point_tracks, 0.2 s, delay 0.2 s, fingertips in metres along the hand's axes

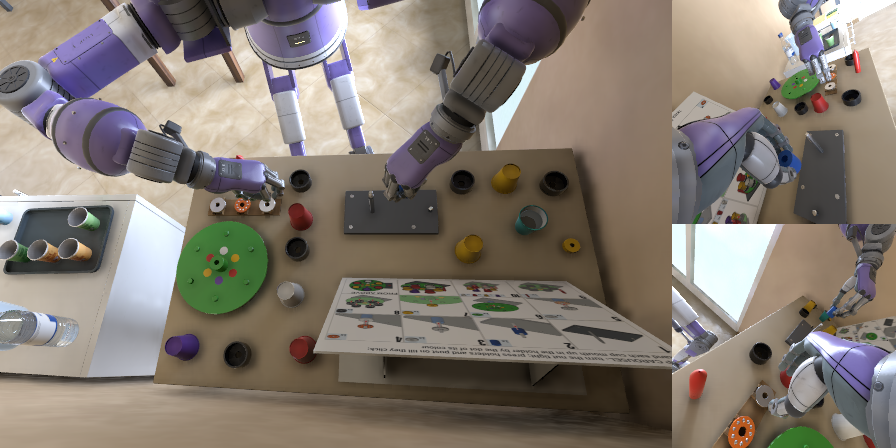R -157 -64 746, 13 37 92, 98 -16 -7, 46, tips 15 16 125, 23 77 125, 6 77 125, -10 40 66. L 124 -69 638, 13 38 92, 83 -55 11, 20, tips 15 -28 124, 24 -63 126, 6 -62 125, -10 -42 57. Camera 721, -13 -37 -92
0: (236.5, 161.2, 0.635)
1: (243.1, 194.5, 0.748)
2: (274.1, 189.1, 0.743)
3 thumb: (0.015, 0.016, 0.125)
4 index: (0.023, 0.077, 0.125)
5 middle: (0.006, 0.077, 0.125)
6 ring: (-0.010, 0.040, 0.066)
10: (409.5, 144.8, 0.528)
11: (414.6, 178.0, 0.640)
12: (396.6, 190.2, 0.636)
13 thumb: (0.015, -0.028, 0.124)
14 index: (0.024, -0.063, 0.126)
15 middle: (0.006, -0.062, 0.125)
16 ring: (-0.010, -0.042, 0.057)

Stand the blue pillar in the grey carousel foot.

0: (236.3, 161.2, 0.635)
1: (243.0, 194.5, 0.748)
2: (273.9, 189.2, 0.743)
3 thumb: (0.015, 0.016, 0.124)
4 index: (0.024, 0.077, 0.125)
10: (368.0, 139.6, 0.531)
11: (377.2, 176.5, 0.642)
12: (364.4, 181.9, 0.641)
13 thumb: (0.017, -0.046, 0.119)
14 index: (0.022, -0.052, 0.123)
15 middle: (0.006, -0.054, 0.122)
16 ring: (-0.010, -0.042, 0.056)
